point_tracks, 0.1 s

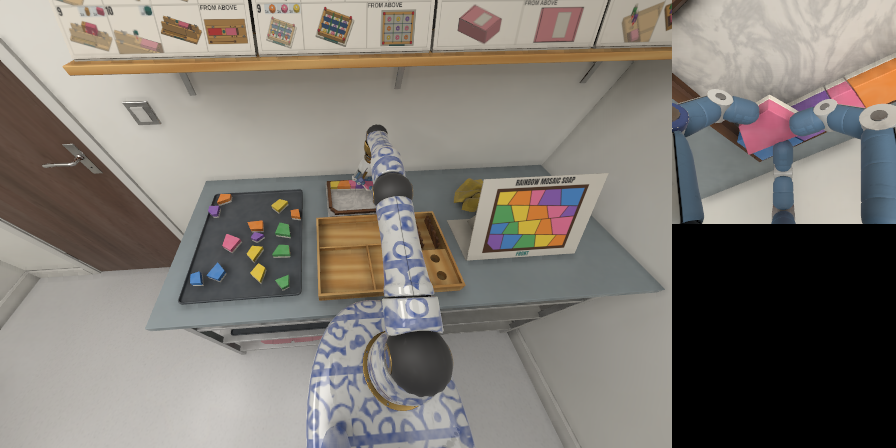R 134 -174 984, -2 51 86, -54 -73 42, 30, tips 0 -30 132, 13 7 128, -21 11 133. Base. Camera 744, 0 -61 -79
0: (369.6, 163.3, 0.881)
1: (368.8, 187.2, 0.974)
2: (362.0, 179.8, 0.994)
3: (0.000, -0.030, 0.132)
4: (0.013, 0.007, 0.128)
5: (-0.021, 0.011, 0.133)
base: (0.000, 0.000, 0.000)

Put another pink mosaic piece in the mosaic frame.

0: (369.8, 164.7, 0.885)
1: (367.9, 187.0, 0.981)
2: (363.0, 181.8, 0.995)
3: (0.000, -0.023, 0.128)
4: (0.012, 0.007, 0.127)
5: (-0.016, 0.002, 0.128)
